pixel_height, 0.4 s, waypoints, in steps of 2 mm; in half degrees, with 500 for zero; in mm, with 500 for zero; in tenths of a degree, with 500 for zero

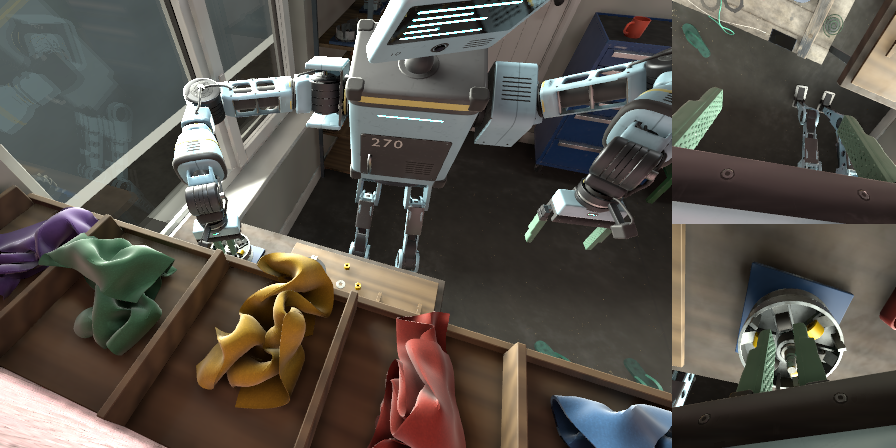R -314 758 544, 0 100 0, -98 0 -18, 19. L 477 563 430, 0 100 0, -98 0 18, 110. Base. Camera 1685, -1 76 65, 100 1 0

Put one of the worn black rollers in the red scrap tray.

R229254451499499501500 L559238561 B500500500
